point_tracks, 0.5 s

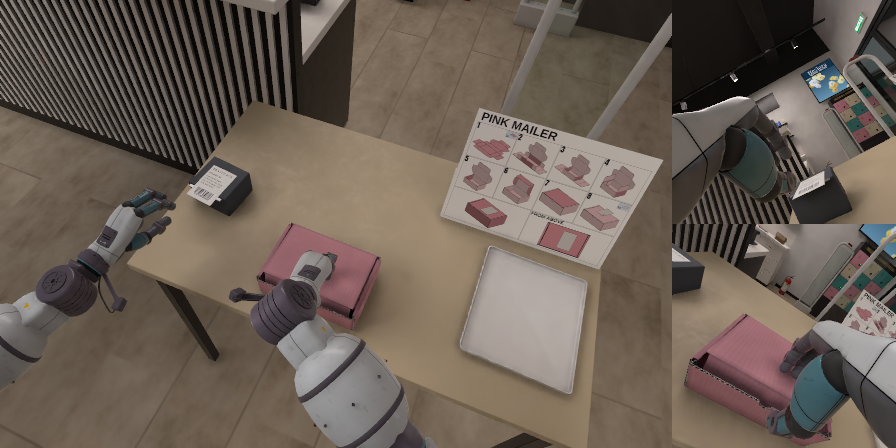R -52 142 974, 2 46 89, 41 -82 41, 62, tips 21 17 153, 30 99 155, 6 101 155. L -393 -23 1022, 42 -30 86, -26 87 43, 20, tips 22 -38 153, 29 -79 154, 6 -78 154. Base. Camera 993, 3 -56 -83
0: (307.0, 267.8, 0.867)
1: (303.0, 304.7, 0.957)
2: (319.3, 271.7, 0.990)
3: (0.021, 0.017, 0.153)
4: (0.030, 0.099, 0.155)
5: (0.006, 0.101, 0.155)
10: (120.3, 228.9, 0.919)
11: (163.2, 220.4, 1.031)
12: (164.8, 205.2, 1.013)
13: (0.022, -0.038, 0.153)
14: (0.029, -0.079, 0.154)
15: (0.006, -0.078, 0.154)
base: (0.000, 0.000, 0.000)

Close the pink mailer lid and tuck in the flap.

0: (308.8, 266.1, 0.880)
1: (303.1, 305.9, 0.963)
2: (319.2, 274.5, 1.002)
3: (0.021, 0.016, 0.153)
4: (0.030, 0.098, 0.155)
5: (0.006, 0.098, 0.155)
10: (148.3, 226.1, 1.008)
11: (184.5, 216.4, 1.119)
12: (186.3, 202.7, 1.101)
13: (0.022, -0.037, 0.153)
14: (0.029, -0.078, 0.154)
